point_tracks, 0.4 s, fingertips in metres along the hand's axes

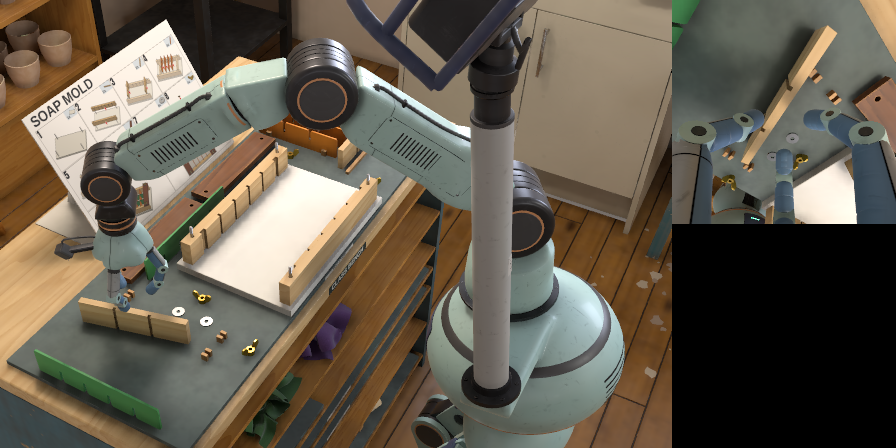R -342 112 1480, -1 74 67, 24 -65 72, 44, tips 0 -30 147, 26 15 146, -26 15 146. Base. Camera 1168, 1 -75 -66
0: (120.0, 237.2, 1.400)
1: (123.0, 303.4, 1.457)
2: (138.4, 276.5, 1.503)
3 thumb: (0.000, -0.030, 0.147)
4 index: (0.026, 0.015, 0.146)
5 middle: (-0.026, 0.015, 0.146)
base: (0.000, 0.000, 0.000)

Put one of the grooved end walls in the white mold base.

0: (119.9, 242.9, 1.403)
1: (122.1, 308.6, 1.460)
2: (138.2, 282.0, 1.506)
4 index: (0.025, 0.015, 0.146)
5 middle: (-0.026, 0.015, 0.147)
